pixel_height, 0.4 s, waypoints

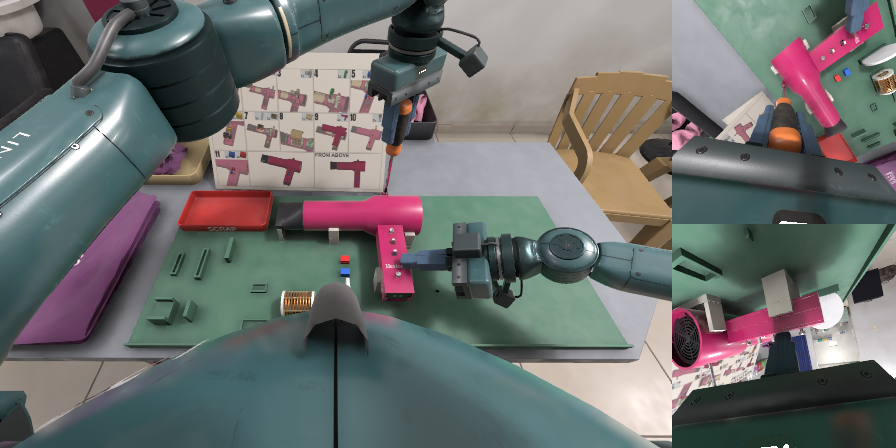R 124 415 250, -86 46 24, -27 0 -96, 0. L 103 280 424, 0 100 1, -76 0 -64, 29. Base. Head 0 52. Camera 508, 0 78 62, 100 0 0

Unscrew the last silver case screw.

R408261090499500499500 L396128234500443500471
